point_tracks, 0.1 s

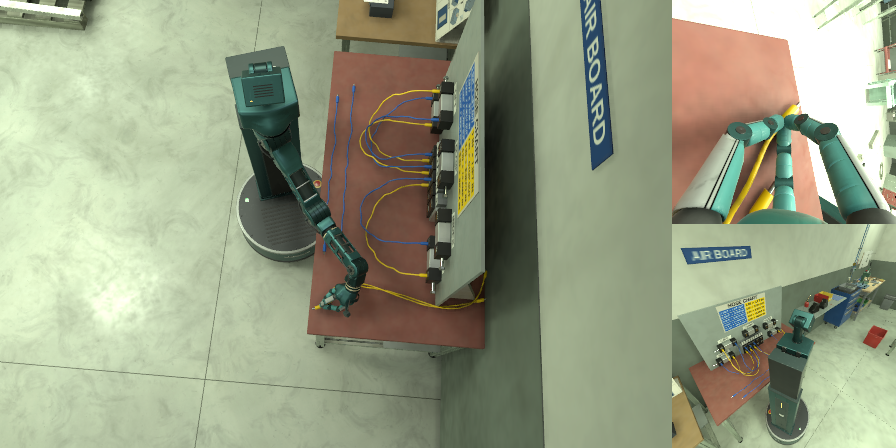R -45 317 2105, -72 44 54, -60 -79 -16, 1, tips 0 -9 153, 8 4 154, -8 5 154. Base. Camera 2122, 3 -30 -95
0: (345.9, 292.2, 2.040)
1: (325.3, 305.5, 2.107)
2: (322.1, 301.4, 2.103)
3: (0.000, -0.009, 0.153)
4: (0.008, 0.004, 0.154)
5: (-0.008, 0.005, 0.154)
base: (0.000, 0.000, 0.000)

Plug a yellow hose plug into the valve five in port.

0: (345.7, 292.4, 2.042)
1: (325.2, 305.5, 2.109)
2: (322.1, 301.7, 2.105)
3: (0.000, 0.000, 0.150)
4: (-0.002, -0.001, 0.149)
5: (0.002, -0.001, 0.148)
